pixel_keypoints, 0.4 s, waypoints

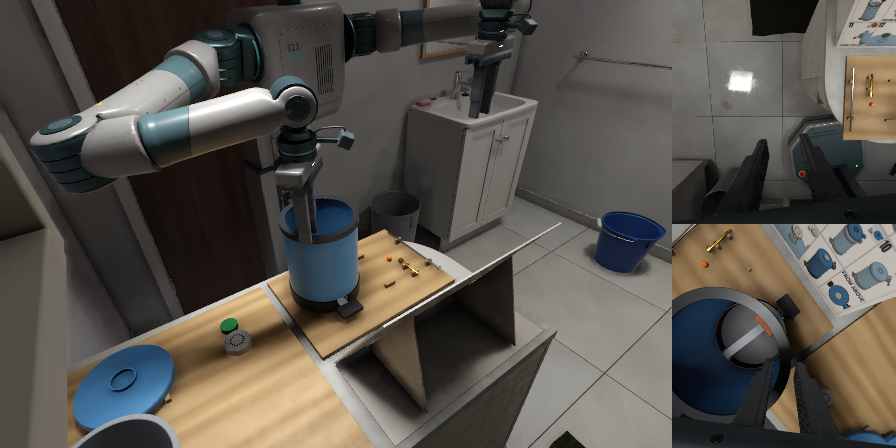R -56 17 724, 5 82 56, -22 56 -80, 26. L 368 -290 920, 5 82 56, -76 40 -52, 39. Base. Camera 655, -5 -83 -56

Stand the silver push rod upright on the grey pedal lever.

R410382391428464404418484399 L635339468621414473633406466 B500500500
